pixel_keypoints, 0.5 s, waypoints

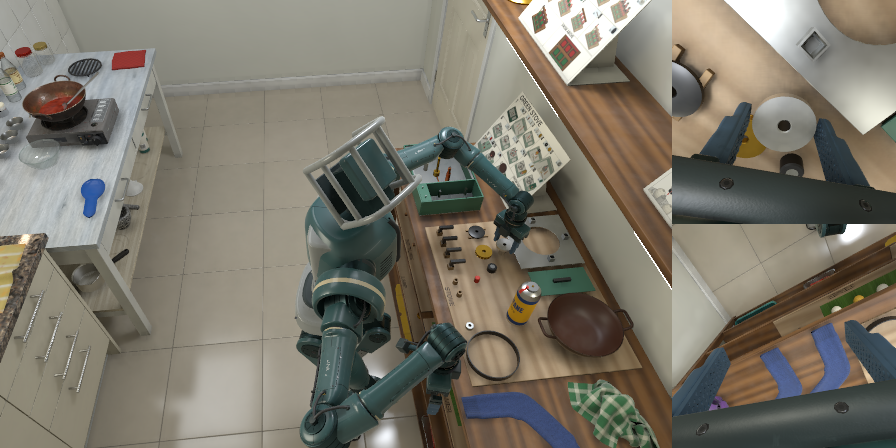R 225 373 1122, 1 66 75, 16 -74 65, 110. L 592 70 1695, 1 66 75, 59 60 -54, 61. Base. Camera 1390, -1 -66 -75

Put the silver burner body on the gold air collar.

R603703500 L675494500673537502660520498 B500500500
